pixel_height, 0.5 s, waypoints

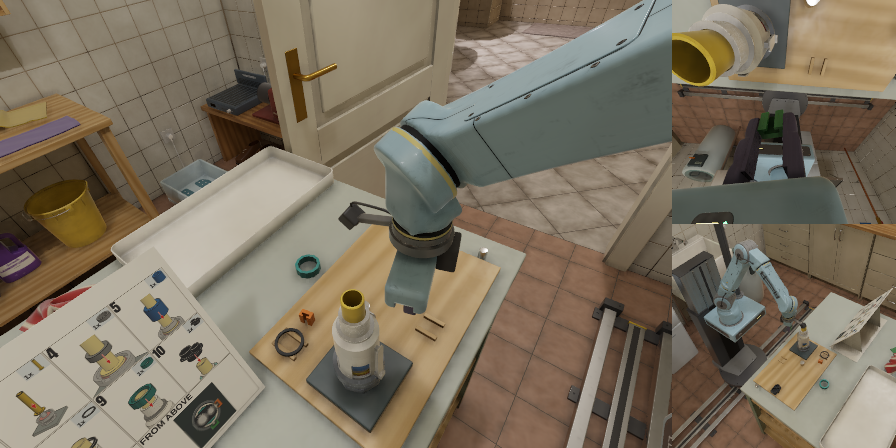R 70 375 277, 0 100 -1, 36 1 93, 24. Camera 603, -6 68 73, 100 9 0

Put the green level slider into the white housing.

R396314214501533500476
